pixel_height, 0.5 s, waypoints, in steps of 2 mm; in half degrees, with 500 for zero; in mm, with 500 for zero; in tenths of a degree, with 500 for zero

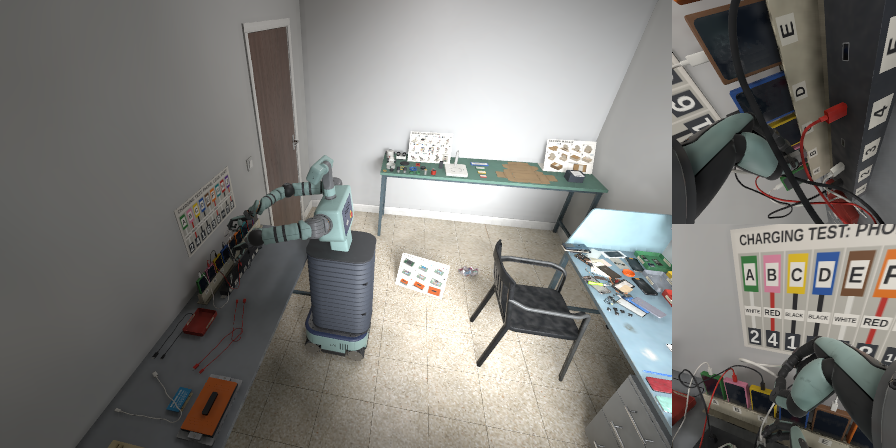R -600 1072 1540, -28 69 -66, -95 -14 26, 0, tips 15 32 90, 17 44 92, 5 37 55. L -611 1252 1511, -22 48 -85, 97 0 -25, 2, tips 12 -31 104, 16 -45 106, 4 -46 105. Base. Camera 2147, -1 55 83, 100 1 0

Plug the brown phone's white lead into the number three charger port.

R232239513500500500501t501504498i500497498m500500500 L235266423500500501498t503477490i500516492m500508496 B500500500
